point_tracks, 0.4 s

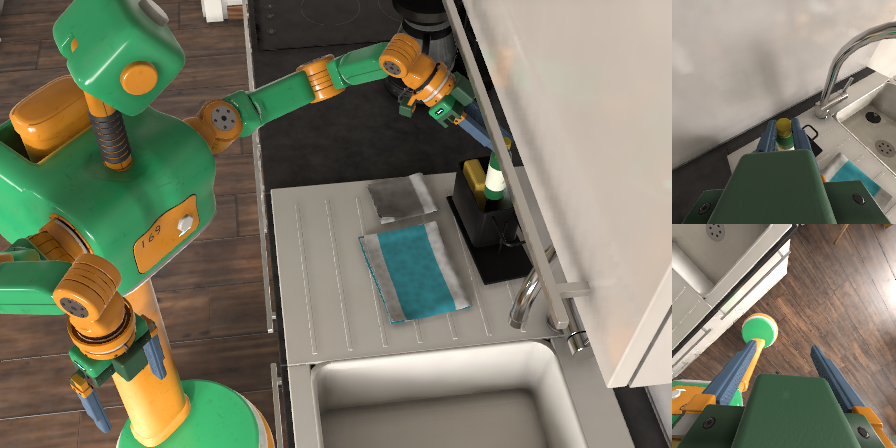R -251 211 1003, 0 64 77, -62 60 -50, 80. L 276 -132 1351, 77 59 25, -36 72 -60, 21. Camera 1195, 0 -64 -77
0: (109.5, 342.8, 0.911)
1: (159.7, 366.3, 1.029)
2: (99.1, 424.2, 0.978)
10: (449.1, 97.5, 1.321)
11: (499.4, 151.3, 1.338)
12: (505.2, 135.0, 1.363)

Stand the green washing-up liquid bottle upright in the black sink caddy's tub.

0: (108.8, 342.4, 0.912)
1: (159.3, 365.9, 1.029)
2: (98.7, 423.8, 0.978)
10: (444.8, 120.9, 1.360)
11: (495.1, 168.8, 1.384)
12: (498.0, 160.9, 1.396)
